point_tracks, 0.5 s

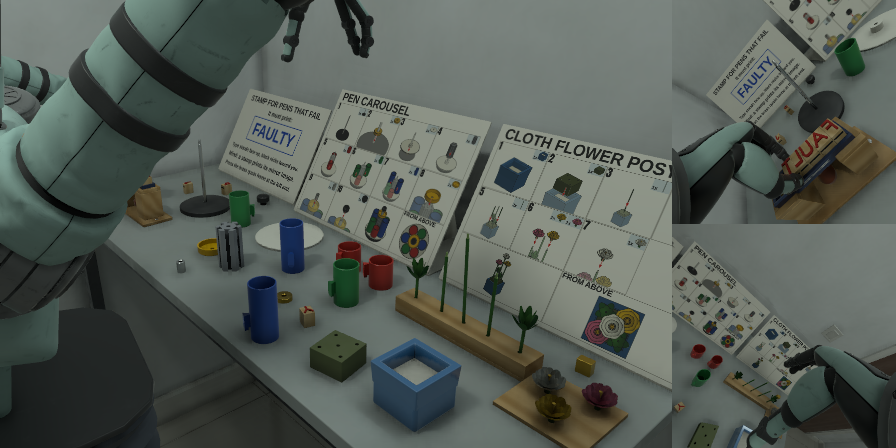R -14 -211 744, 1 92 39, 87 -20 44, 81, tips 13 -10 103, 18 89 104, 3 89 105. L -463 -123 1404, 1 92 39, -76 26 -60, 10, tips 13 -23 105, 13 -53 106, 5 -38 53. Base. Camera 530, -1 -92 -39
0: (322.2, -58.9, 0.697)
1: (286.3, 52.7, 0.722)
2: (359.3, 46.7, 0.767)
3: (0.013, -0.010, 0.103)
4: (0.018, 0.089, 0.104)
5: (0.003, 0.089, 0.105)
10: (125.6, 117.7, 1.357)
11: (126.8, 170.7, 1.395)
12: (139.2, 168.0, 1.413)
13: (0.013, -0.023, 0.105)
14: (0.013, -0.053, 0.106)
15: (0.005, -0.038, 0.053)
base: (0.000, 0.000, 0.000)

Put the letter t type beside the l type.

0: (322.4, -58.9, 0.698)
1: (286.4, 52.7, 0.723)
2: (359.4, 46.7, 0.767)
10: (125.1, 115.6, 1.354)
11: (124.4, 169.1, 1.390)
12: (140.5, 165.6, 1.413)
13: (0.013, -0.015, 0.105)
14: (0.013, -0.062, 0.106)
15: (0.005, -0.037, 0.054)
